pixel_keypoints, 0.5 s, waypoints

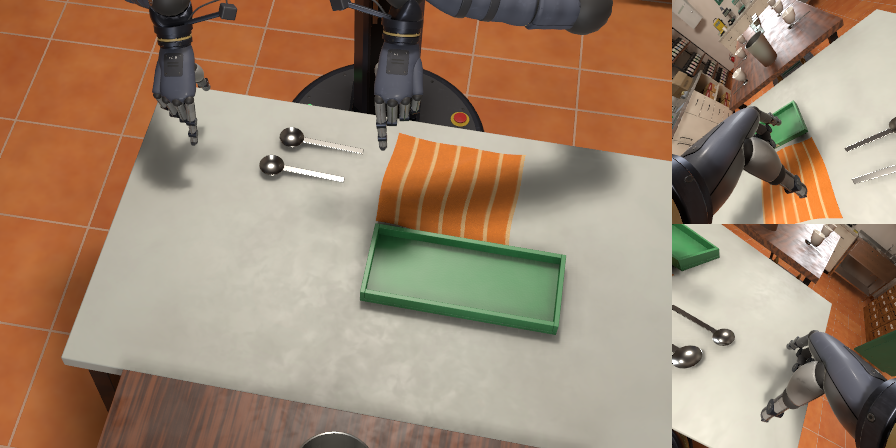R -244 -199 1947, 18 50 85, -13 87 -48, 72, tips 15 -12 123, 15 106 124, 6 44 75, -10 41 66, -21 39 60. L 83 -179 1806, 1 54 84, 11 -83 54, 72, tips 15 12 123, 15 -106 124, 6 -44 74, -10 -40 66, -21 -39 60. Base. Camera 1616, -1 -54 -84

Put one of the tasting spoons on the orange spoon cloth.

R448317485457353486446411485t500500500i500500500m500499500r500500500l500500500 L551266500551308499547368501t500500500i500500500m500500500r500500500l500500501 B500500500
